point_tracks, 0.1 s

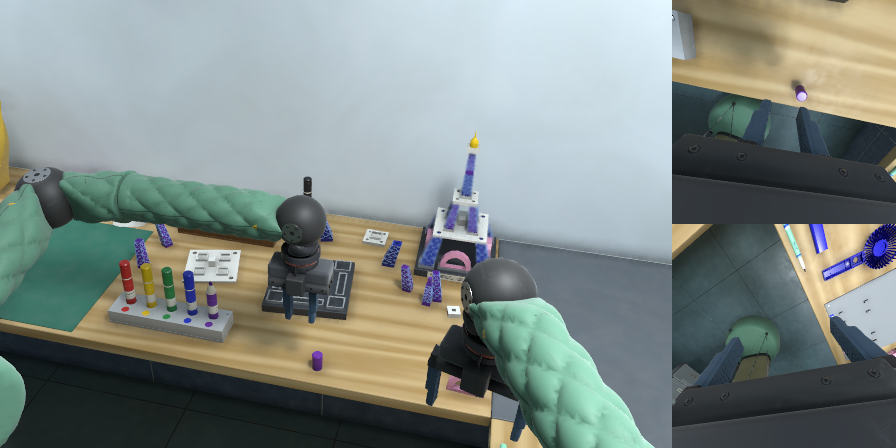R 188 257 920, -3 83 55, 88 29 -39, 110. L -66 168 1263, -3 83 55, 97 15 -17, 34. Base. Camera 1767, 3 -83 -55
0: (486.3, 347.0, 0.854)
1: (428.4, 392.7, 0.945)
2: (519.2, 430.6, 0.895)
10: (299.8, 261.2, 1.197)
11: (313.6, 315.0, 1.259)
12: (286.0, 310.1, 1.268)
base: (0.000, 0.000, 0.000)

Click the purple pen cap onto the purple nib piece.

0: (486.8, 347.4, 0.853)
1: (428.9, 393.1, 0.945)
2: (519.7, 431.0, 0.895)
10: (314.3, 281.8, 1.207)
11: (327.6, 334.1, 1.268)
12: (300.0, 329.2, 1.278)
